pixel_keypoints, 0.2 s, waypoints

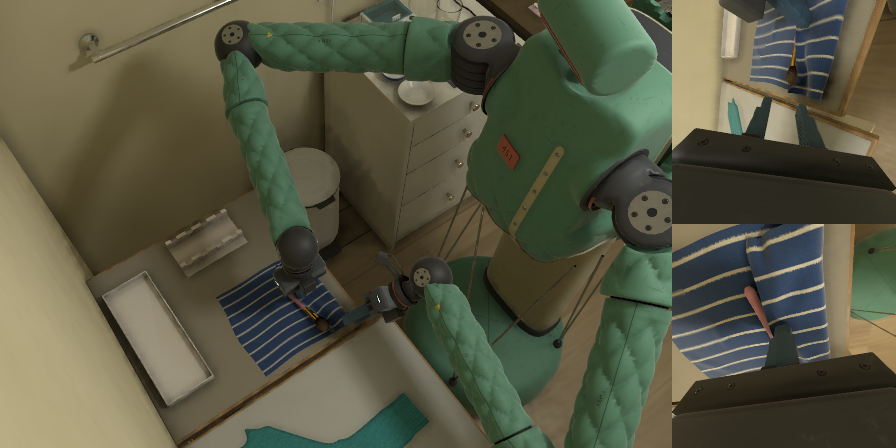R -81 160 1545, -1 53 85, 84 -46 29, 0. L 38 208 1457, -75 47 46, 55 7 83, 35. Base. Camera 2224, 0 -53 -85

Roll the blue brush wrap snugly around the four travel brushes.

R463564500460604499469596501 L554614488522641498507646500
